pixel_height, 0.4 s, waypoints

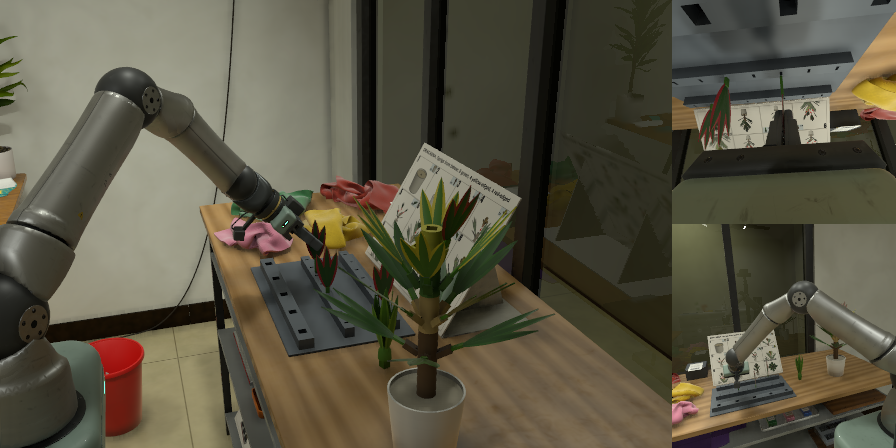R -55 599 1412, 68 71 20, -28 0 96, 2. Base. Camera 703, -1 37 93, 100 2 0

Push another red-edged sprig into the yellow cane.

R324198232489524496498 B500500500
